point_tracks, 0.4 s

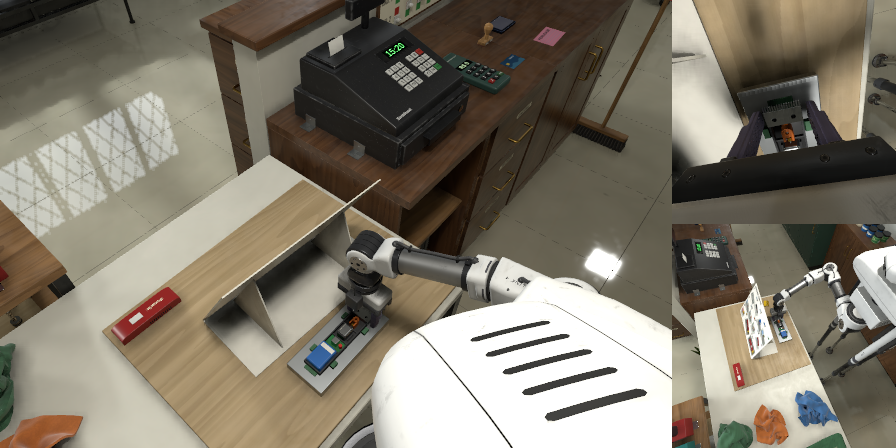R 60 200 1093, 0 66 75, 75 49 -44, 56. Base. Camera 1004, 0 -66 -75
0: (364.1, 281.8, 1.003)
1: (348.9, 302.7, 1.109)
2: (375.3, 322.2, 1.076)
base: (0.000, 0.000, 0.000)

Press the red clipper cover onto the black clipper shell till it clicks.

0: (364.5, 275.7, 0.985)
1: (349.2, 297.3, 1.092)
2: (375.7, 317.4, 1.058)
